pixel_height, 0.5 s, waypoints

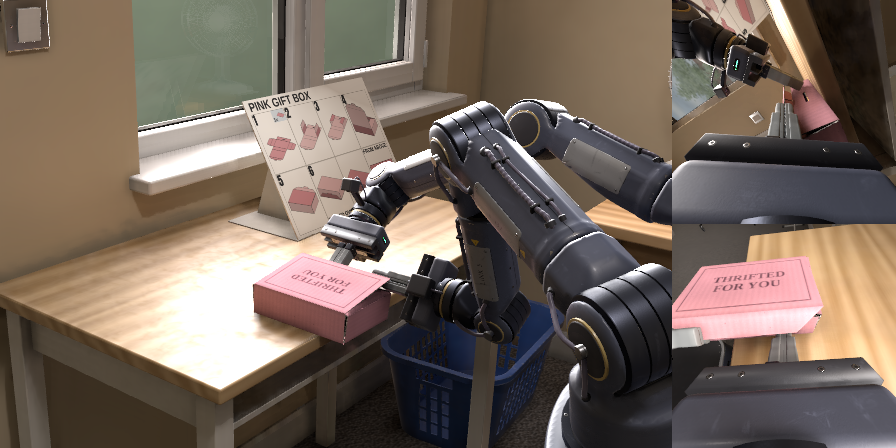R 1 581 1405, -49 57 -66, -80 0 60, 0. L 87 552 1346, -80 0 59, -35 81 -47, 1. Base. Camera 609, 1 32 95, 100 -3 0

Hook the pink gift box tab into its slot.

R327278027499500500503 L379282049492501506499 B500500500
